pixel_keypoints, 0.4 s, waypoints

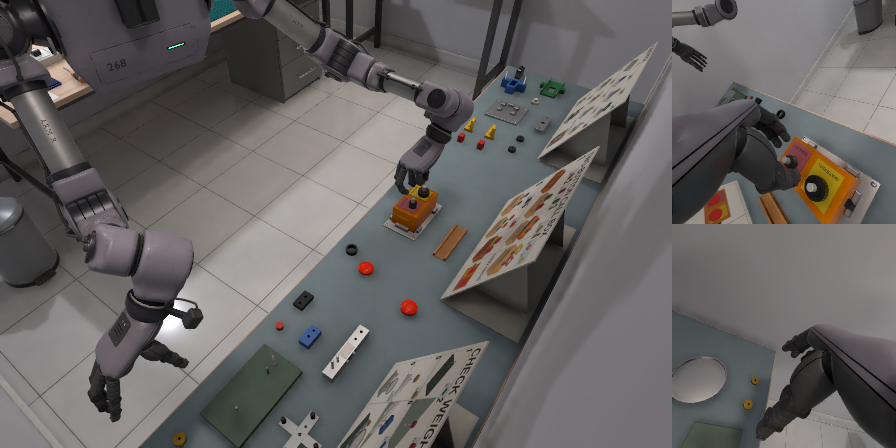R -295 253 706, 8 75 66, -76 48 -44, 96, tips 15 -12 123, 26 105 124, 5 106 125, -16 106 122, -40 102 103. L 203 -105 1182, 10 72 69, 87 -40 29, 42, tips 15 -19 124, 23 -75 125, 5 -75 126, -11 -40 65, -27 -38 59. Base. Camera 1720, -2 -68 -73

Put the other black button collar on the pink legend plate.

R282673500346705500277775500 L529412507545463499532485477t500500500i500500500m500500500r500500500l500500500 B500500500
